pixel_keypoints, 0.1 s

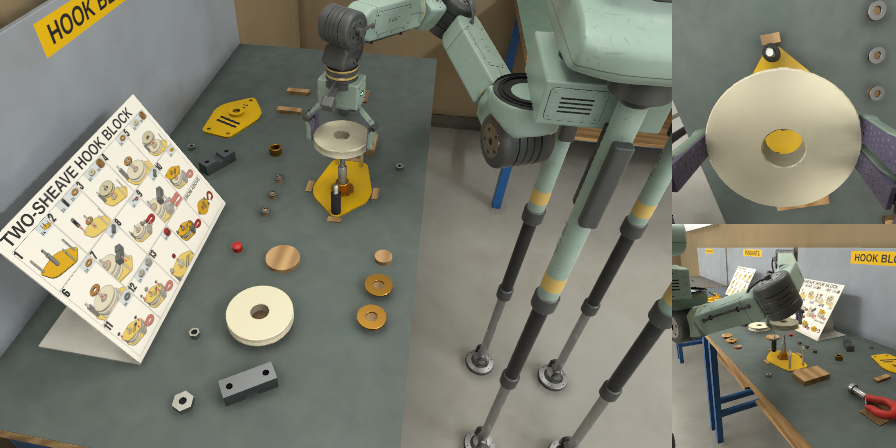R 11 -179 1093, 0 73 68, -93 -25 27, 117. Base. Camera 1603, 0 -73 -68

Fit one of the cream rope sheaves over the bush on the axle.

R506318524531399524479383521
